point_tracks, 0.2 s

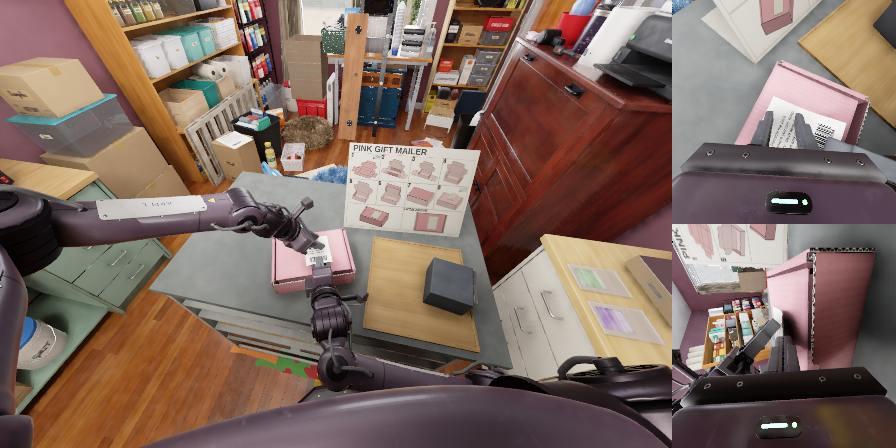R -47 110 644, -17 -47 87, 6 87 48, 0. L -57 54 692, 50 30 81, 50 67 -56, 30. Base. Head -9 49. Camera 651, 0 -66 -75
0: (323.8, 292.1, 0.540)
1: (318.3, 258.5, 0.639)
2: (319.0, 264.0, 0.649)
10: (291.0, 229.7, 0.595)
11: (320.4, 246.3, 0.678)
12: (313.0, 234.8, 0.706)
base: (0.000, 0.000, 0.000)
head: (-0.148, 0.851)

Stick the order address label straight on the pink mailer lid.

0: (323.5, 292.4, 0.539)
1: (317.9, 256.7, 0.635)
2: (319.1, 266.4, 0.652)
10: (291.2, 231.1, 0.600)
11: (320.1, 247.5, 0.684)
12: (312.8, 236.1, 0.711)
